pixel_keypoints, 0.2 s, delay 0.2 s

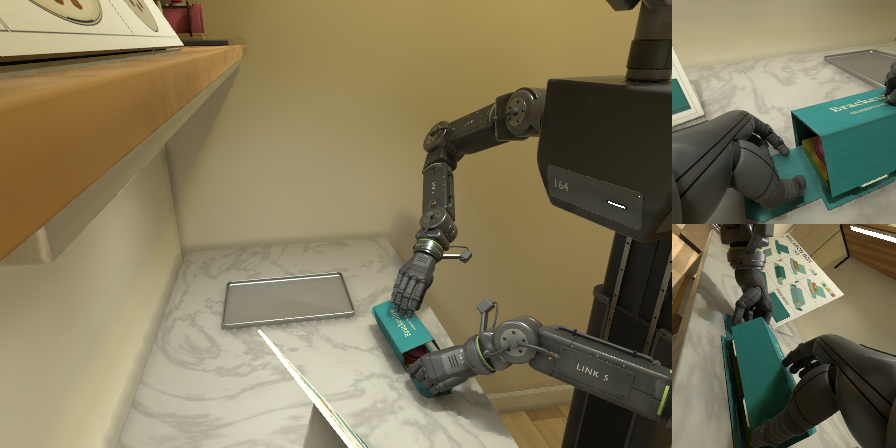R 162 178 968, -26 96 10, -39 -1 -92, 72, tips 13 -3 105, 17 82 105, 3 81 105, -10 82 102, -23 82 89. L 168 276 853, -15 55 82, 97 -10 24, 15, tips 16 -21 103, 14 -62 104, 5 -37 61, -8 -34 54, -18 -33 49. Base. Camera 1408, -2 -93 -37

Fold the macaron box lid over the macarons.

R590545506579622500571632505t500500500i500498500m500499500r500500500l500500500 L611696507600723506579730505t497505501i498499501m500500499l500500500 B500500500
